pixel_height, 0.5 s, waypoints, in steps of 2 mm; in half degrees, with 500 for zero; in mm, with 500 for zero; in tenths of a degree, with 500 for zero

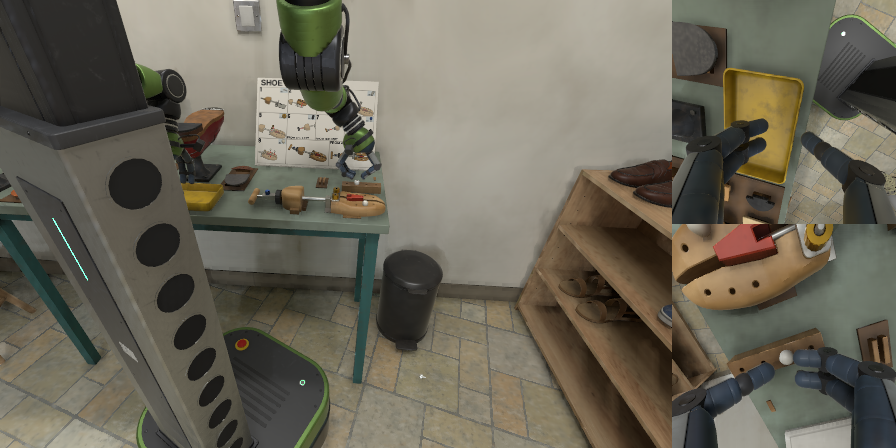R 75 422 879, 4 100 -2, -95 4 32, 18, tips 0 -18 129, 12 17 131, -12 17 130. L -393 388 750, 1 98 17, 0 17 -98, 36, tips 0 27 145, 12 -25 146, -12 -26 146. Base. Camera 1265, 1 56 83, 100 -2 0

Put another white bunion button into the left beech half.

R356183411500500500500t500500500i500500500m500500500 L182184438t500500500i500500500m500500500
